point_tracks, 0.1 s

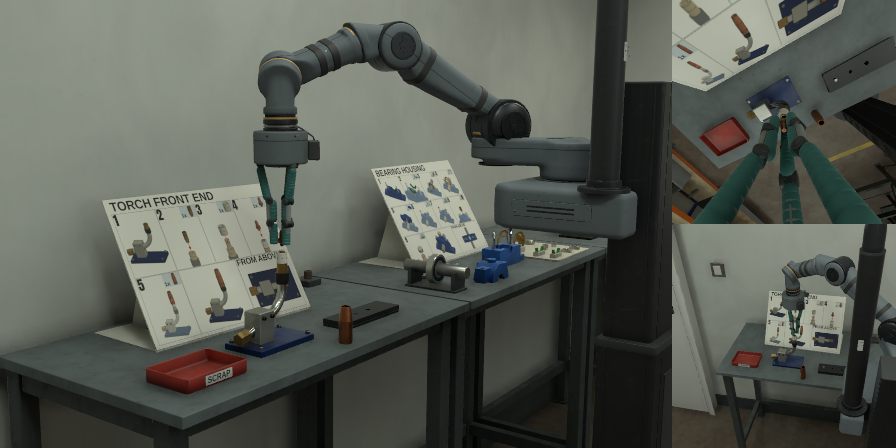R -101 25 1571, 0 99 15, 40 -14 91, 13. Base. Camera 1306, 0 -99 -15
0: (280.1, 172.2, 1.553)
1: (276.7, 237.7, 1.555)
2: (284.9, 235.0, 1.586)
base: (0.000, 0.000, 0.000)

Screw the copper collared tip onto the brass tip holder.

0: (280.1, 177.0, 1.554)
1: (278.3, 241.8, 1.563)
2: (283.2, 240.1, 1.581)
